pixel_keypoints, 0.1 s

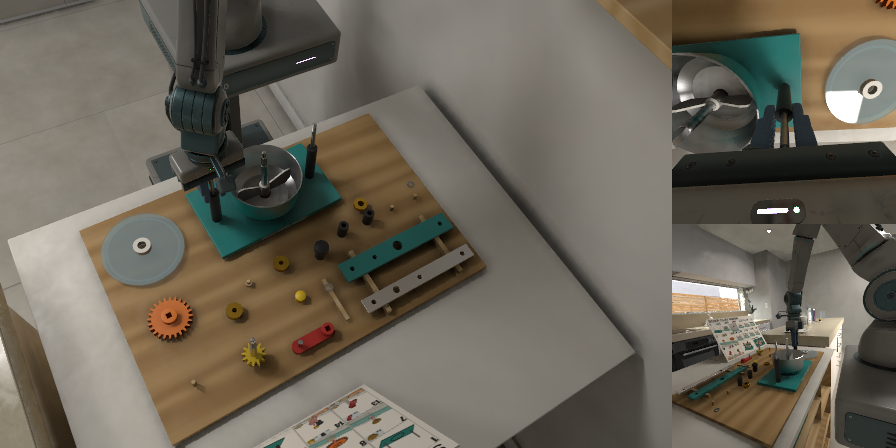R -220 -57 967, -11 49 87, -83 43 -35, 19. Base. Camera 954, 11 -49 -87

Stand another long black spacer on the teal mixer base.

R371390500391441503364460498 B500500500
